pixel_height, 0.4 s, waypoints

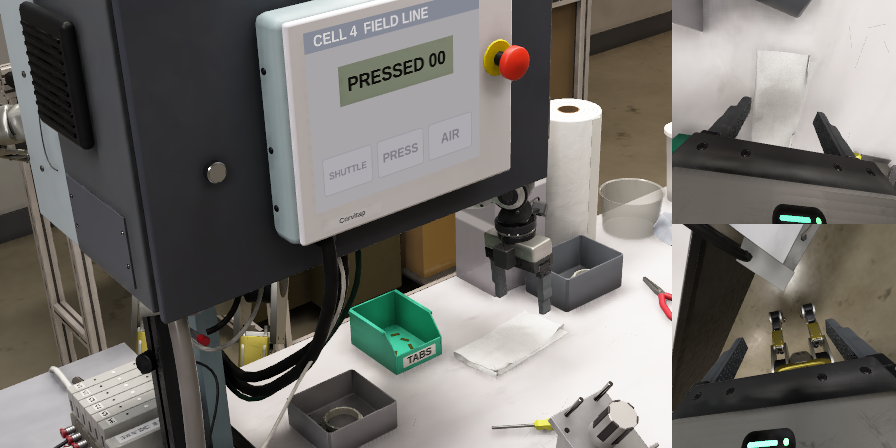R -416 817 1756, 0 100 0, -99 0 17, 110. L 263 952 1615, 9 100 -2, 64 -7 -77, 88. Camera 1033, -3 44 90, 100 6 0

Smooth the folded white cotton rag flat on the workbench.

R132212216 L494287120483497515500
